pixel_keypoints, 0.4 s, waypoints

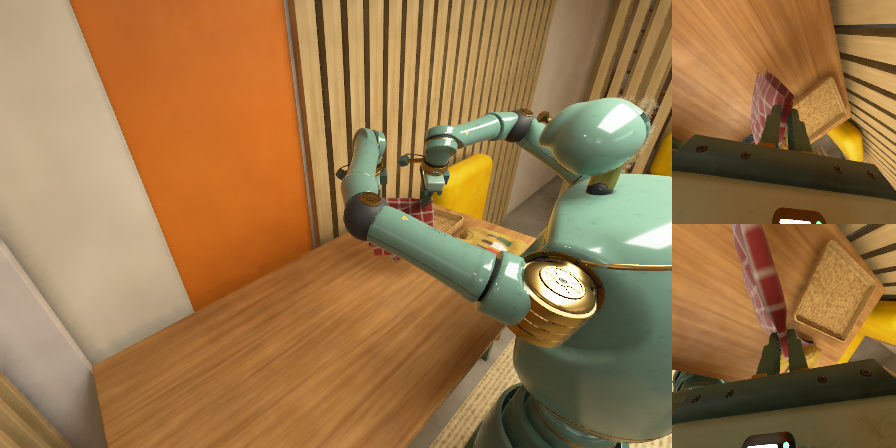R 271 -74 952, 1 64 77, 5 -76 64, 12. L 116 -73 965, 15 64 75, 5 -76 64, 12. Base. Camera 1477, -6 -87 -50

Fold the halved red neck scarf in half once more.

R593414530582460535579452527 L534423493533460497534468505 B500500500
